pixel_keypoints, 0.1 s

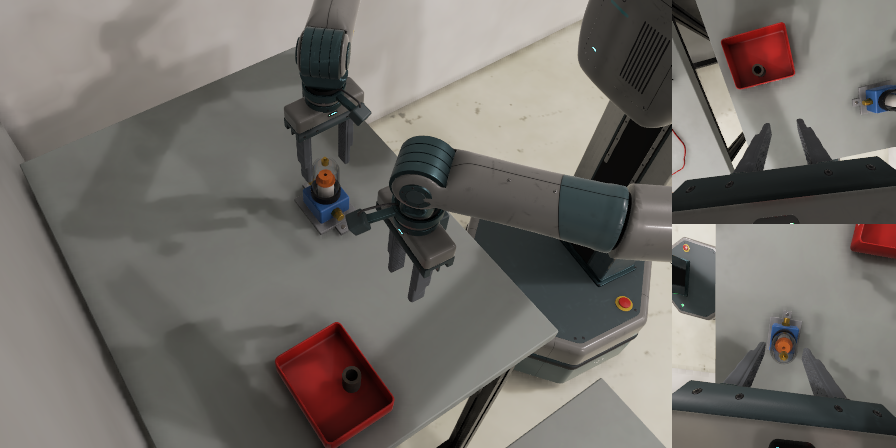R -19 -109 1169, 0 56 83, -84 45 -31, 68. L 108 84 987, 1 56 83, -47 -73 50, 48. Camera 1041, 0 -57 -82

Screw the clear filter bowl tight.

R488297466510357470467387469 L576516500
